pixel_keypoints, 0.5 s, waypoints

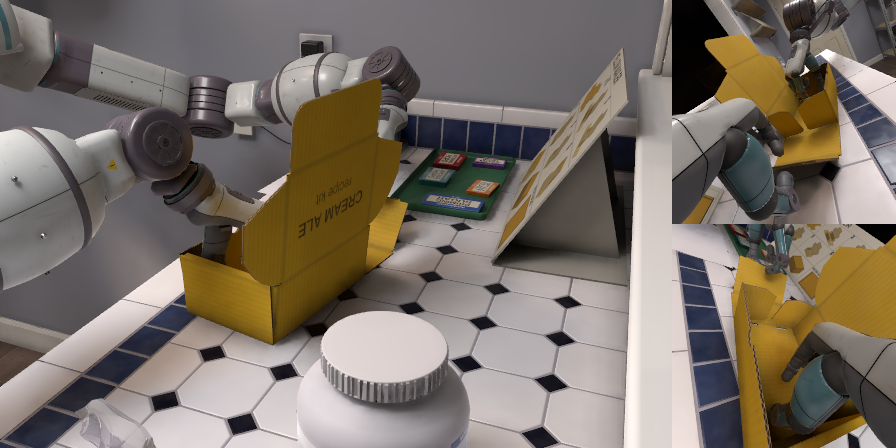R -112 88 910, 2 91 41, 93 -16 33, 21, tips 21 29 153, 22 87 155, 9 54 93. L 51 -35 1111, -5 100 7, 14 -6 99, 14, tips 25 -32 134, 26 -80 135, 9 -55 93. Base. Camera 474, 0 -91 -41

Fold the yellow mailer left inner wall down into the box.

R411490507398616504432606507t502490501i500497499m500500500 L535358500531467495530468505t499493499i501510500m500500500 B500500500
